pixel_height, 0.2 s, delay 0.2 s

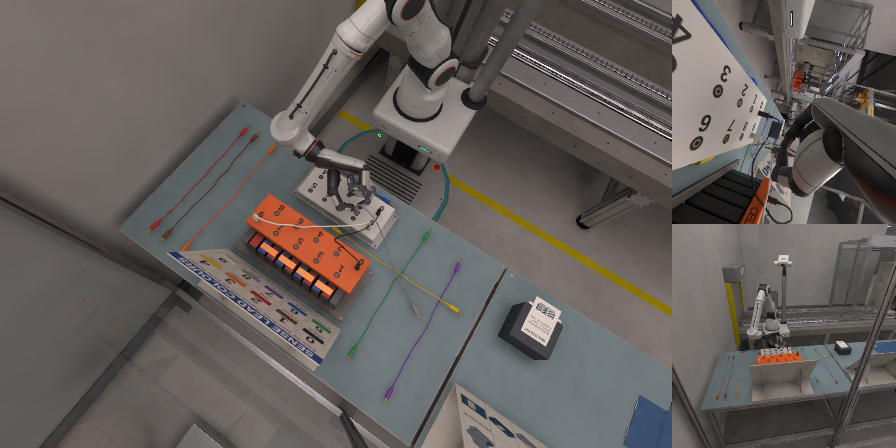R 114 981 406, 26 42 -87, 96 -2 28, 0, tips 26 51 155, 26 78 157, 9 64 89, -14 61 80, -31 60 72. Base. Camera 1113, 5 94 35, 100 -5 0

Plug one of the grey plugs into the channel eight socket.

R356210121502501498501t500503498i500497498m500499505r500498504l501498504 B500500500
